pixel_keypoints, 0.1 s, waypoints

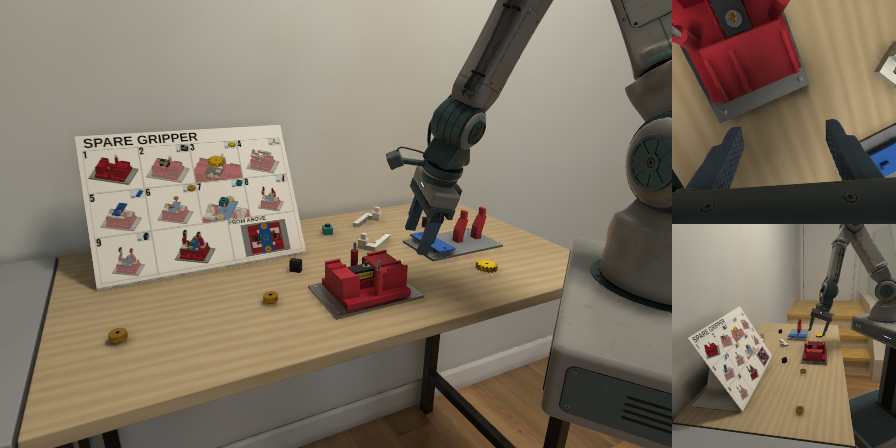R 153 22 858, -21 83 52, -14 -55 83, 70. Base. Camera 415, 1 -94 -34

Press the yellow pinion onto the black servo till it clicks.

R626433535612534533603497533 B500500500
